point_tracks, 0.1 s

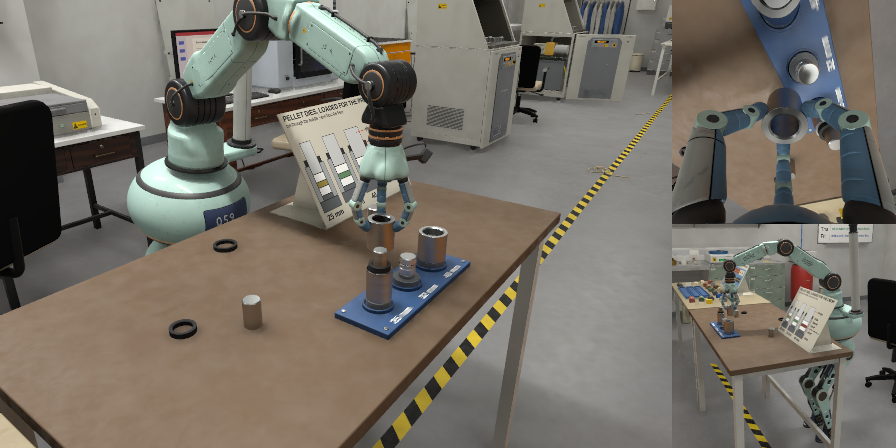R 85 -6 966, 0 92 40, -5 40 -92, 45, tips 0 -29 146, 27 15 146, -28 15 146. Base. Camera 511, 0 -92 -39
0: (383.4, 157.9, 0.918)
1: (380.2, 213.4, 0.996)
2: (381.2, 227.1, 0.937)
3: (0.000, -0.029, 0.146)
4: (0.027, 0.015, 0.146)
5: (-0.028, 0.015, 0.146)
base: (0.000, 0.000, 0.000)

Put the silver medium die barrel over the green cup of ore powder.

0: (397.3, 157.2, 0.901)
1: (393.4, 215.4, 0.971)
2: (394.8, 226.1, 0.925)
3: (0.000, -0.007, 0.136)
4: (-0.002, -0.001, 0.130)
5: (0.002, -0.002, 0.130)
